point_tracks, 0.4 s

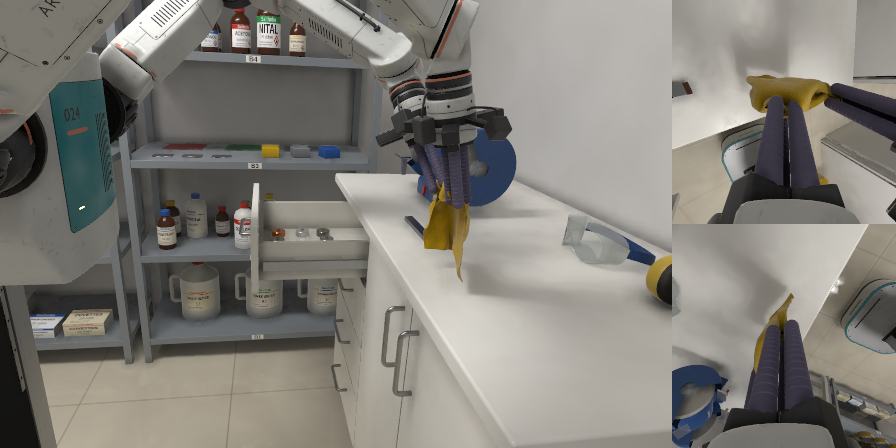R 189 -39 681, 18 91 37, -26 41 -88, 9. L 182 -69 769, 29 94 -17, 21 -23 -95, 9. Camera 522, 5 -94 -34
0: (450.7, 120.3, 0.637)
1: (457.3, 194.4, 0.694)
2: (457.1, 201.1, 0.669)
10: (416.8, 121.4, 0.789)
11: (442.8, 180.7, 0.755)
12: (435.7, 186.0, 0.783)

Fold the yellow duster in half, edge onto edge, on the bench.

0: (432.5, 123.9, 0.635)
1: (440.2, 198.6, 0.689)
2: (439.4, 204.2, 0.668)
10: (401.9, 123.8, 0.787)
11: (426.5, 183.9, 0.755)
12: (421.0, 188.3, 0.778)
